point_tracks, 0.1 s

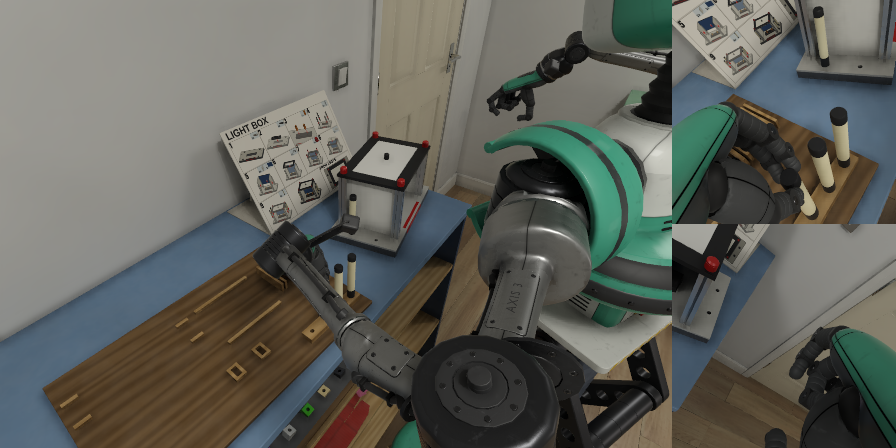R 467 -285 1054, 0 80 61, -77 -38 51, 30, tips 16 16 107, 16 78 108, 7 43 74, -10 40 66, -21 39 60. L -25 102 740, 33 69 65, 27 59 -76, 10, tips 15 -34 124, 23 -60 125, 6 -58 126, -10 -41 60, -21 -40 54. Base. Camera 1554, -1 -80 -60
0: (518.9, 72.9, 0.981)
1: (515.5, 120.6, 1.041)
2: (497.4, 116.1, 1.066)
3: (0.016, 0.016, 0.107)
4: (0.016, 0.078, 0.108)
5: (0.007, 0.043, 0.074)
6: (-0.010, 0.040, 0.066)
7: (-0.021, 0.039, 0.060)
10: (297.5, 234.0, 0.663)
11: (324.0, 281.6, 0.729)
12: (320.3, 270.8, 0.751)
13: (0.015, -0.034, 0.124)
14: (0.023, -0.060, 0.125)
15: (0.006, -0.058, 0.126)
16: (-0.010, -0.041, 0.060)
17: (-0.021, -0.040, 0.054)
base: (0.000, 0.000, 0.000)

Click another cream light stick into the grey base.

0: (518.8, 72.9, 0.981)
1: (515.6, 120.6, 1.041)
2: (497.3, 116.1, 1.067)
4: (0.016, 0.078, 0.107)
5: (0.007, 0.043, 0.075)
6: (-0.010, 0.040, 0.065)
7: (-0.021, 0.040, 0.059)
10: (297.5, 229.6, 0.658)
11: (323.7, 276.1, 0.728)
12: (321.1, 268.9, 0.743)
13: (0.017, -0.050, 0.119)
14: (0.022, -0.052, 0.123)
15: (0.006, -0.048, 0.121)
16: (-0.010, -0.041, 0.058)
17: (-0.021, -0.041, 0.052)
base: (0.000, 0.000, -0.001)
